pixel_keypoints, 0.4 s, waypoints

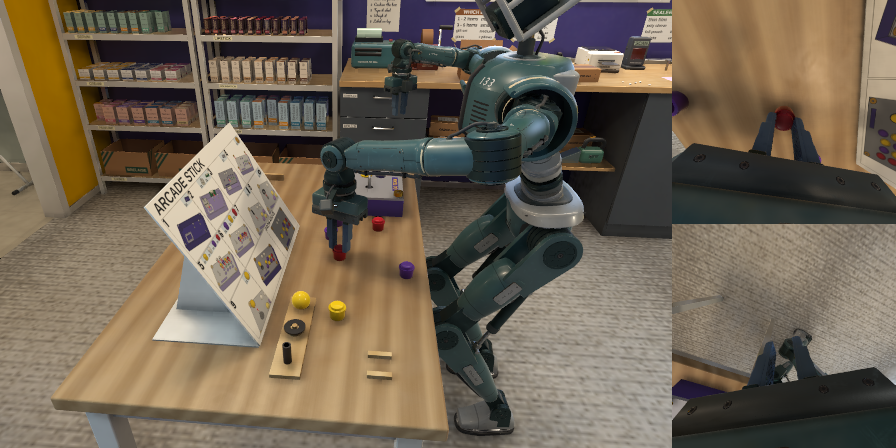R 224 -401 1640, 0 87 49, 85 -26 46, 25. L 8 45 1018, 0 87 48, -86 -25 45, 24. Base. Camera 572, 0 -87 -49

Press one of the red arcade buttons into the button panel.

L503434488499508483507511494 B500500500
